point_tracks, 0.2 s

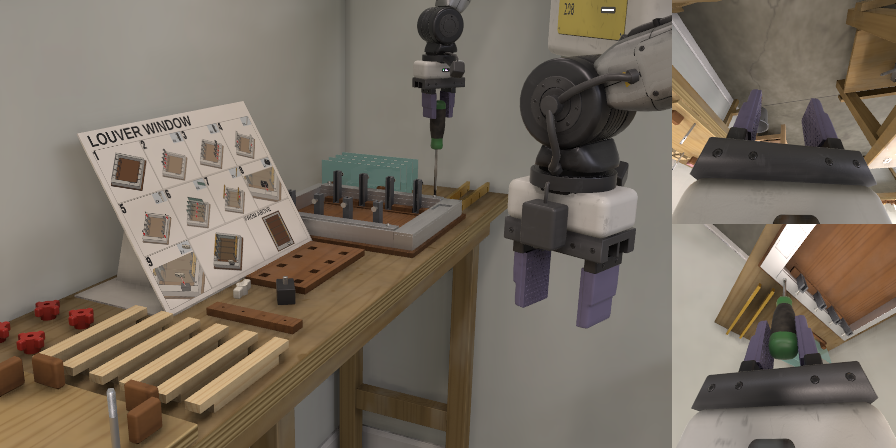R 211 -233 1590, 1 96 28, -92 12 -38, 29. L 198 66 672, 0 96 28, 66 21 -73, 52. Base. Camera 453, 0 -96 -28
0: (438.4, 51.4, 1.556)
1: (446.9, 109.8, 1.599)
2: (426.7, 111.3, 1.580)
10: (572.8, 163.5, 0.639)
11: (598.2, 309.8, 0.646)
12: (526.9, 287.0, 0.698)
base: (0.000, 0.000, 0.000)

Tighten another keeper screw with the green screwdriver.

0: (439.0, 52.5, 1.555)
1: (441.8, 111.3, 1.592)
2: (432.9, 111.9, 1.586)
10: (573.1, 163.6, 0.639)
11: (598.5, 309.8, 0.646)
12: (527.3, 287.0, 0.698)
